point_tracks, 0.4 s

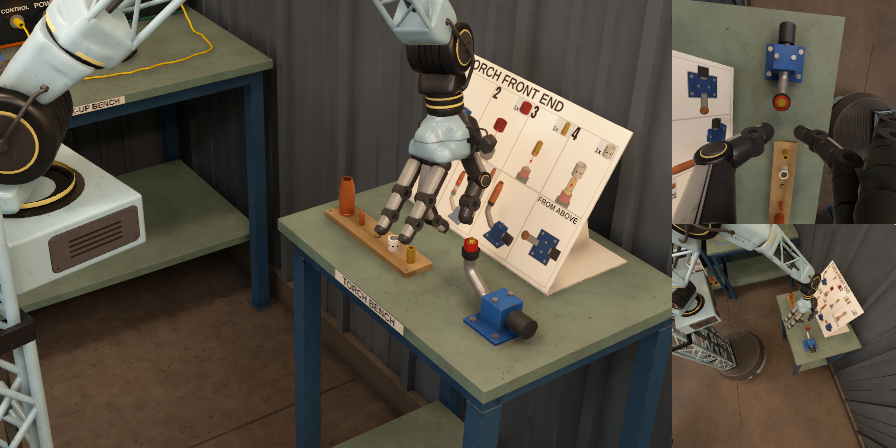R 191 -13 1740, 11 93 35, -82 29 -50, 25, tips 0 -25 176, 30 122 160, 0 23 178, -30 122 160. Base. Camera 1880, 1 -86 -51
0: (447.1, 144.2, 1.699)
1: (463.1, 211.0, 1.752)
2: (441.8, 218.9, 1.729)
3: (0.000, -0.025, 0.176)
4: (0.030, 0.122, 0.160)
5: (0.000, 0.023, 0.178)
6: (-0.030, 0.122, 0.160)
base: (0.000, 0.000, 0.000)

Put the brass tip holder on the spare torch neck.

0: (421.5, 152.6, 1.753)
1: (429.8, 215.7, 1.816)
2: (406.8, 221.0, 1.798)
4: (0.030, 0.125, 0.157)
6: (-0.030, 0.125, 0.157)
